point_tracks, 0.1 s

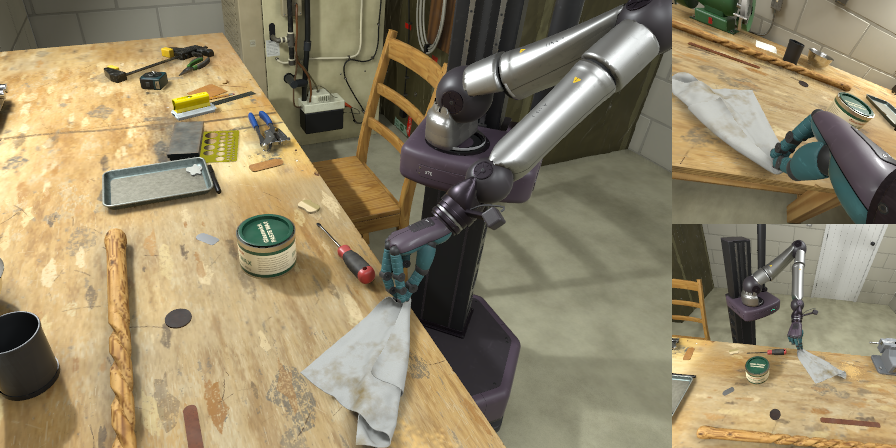R 110 116 884, -16 95 28, -98 -11 -19, 0, tips 15 39 125, 25 47 125, 8 50 126, -10 43 56, -22 42 51. Camera 1439, 1 -82 -57
0: (414.4, 224.6, 0.851)
1: (405.6, 292.4, 0.886)
2: (394.3, 291.4, 0.883)
3: (0.015, 0.039, 0.125)
4: (0.025, 0.047, 0.125)
5: (0.008, 0.050, 0.126)
6: (-0.010, 0.043, 0.056)
7: (-0.022, 0.042, 0.051)

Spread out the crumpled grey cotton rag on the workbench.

0: (418.1, 221.6, 0.881)
1: (409.9, 287.1, 0.917)
2: (399.0, 286.2, 0.913)
3: (0.017, 0.060, 0.117)
4: (0.021, 0.039, 0.121)
5: (0.005, 0.040, 0.120)
6: (-0.011, 0.043, 0.056)
7: (-0.021, 0.041, 0.051)
